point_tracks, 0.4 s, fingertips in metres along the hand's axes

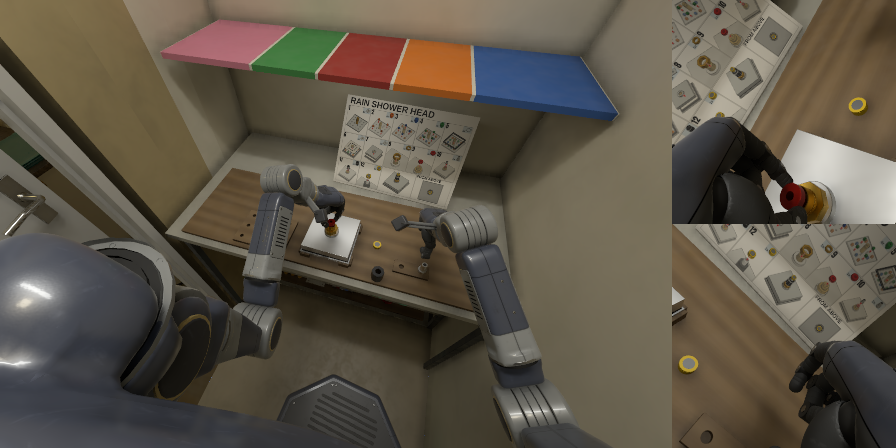R 216 43 654, 1 61 79, 14 -79 60, 32, tips 16 14 108, 16 79 109, 6 44 74, -10 40 66, -21 39 60. L -14 -9 738, 0 61 80, -80 48 -36, 9, tips 16 -29 124, 15 -62 125, 6 -45 64, -10 -42 57, -22 -41 52. Camera 689, 0 -61 -79
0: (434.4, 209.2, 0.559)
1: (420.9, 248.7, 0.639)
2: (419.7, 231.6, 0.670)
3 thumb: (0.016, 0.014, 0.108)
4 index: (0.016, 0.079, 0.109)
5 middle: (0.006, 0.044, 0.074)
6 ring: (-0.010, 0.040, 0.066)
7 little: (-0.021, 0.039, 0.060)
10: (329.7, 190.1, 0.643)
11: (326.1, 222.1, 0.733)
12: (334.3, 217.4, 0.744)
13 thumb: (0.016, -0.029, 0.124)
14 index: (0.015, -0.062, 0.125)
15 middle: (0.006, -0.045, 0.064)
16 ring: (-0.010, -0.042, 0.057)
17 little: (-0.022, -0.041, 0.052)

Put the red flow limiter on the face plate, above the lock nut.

0: (434.3, 209.1, 0.559)
1: (420.8, 248.6, 0.639)
2: (419.6, 231.6, 0.670)
3 thumb: (0.015, 0.014, 0.108)
4 index: (0.016, 0.080, 0.109)
5 middle: (0.006, 0.043, 0.074)
6 ring: (-0.010, 0.040, 0.065)
10: (329.7, 190.7, 0.645)
11: (327.5, 221.9, 0.737)
12: (333.1, 218.6, 0.744)
13 thumb: (0.017, -0.037, 0.122)
14 index: (0.016, -0.055, 0.123)
16 ring: (-0.011, -0.043, 0.057)
17 little: (-0.021, -0.040, 0.053)
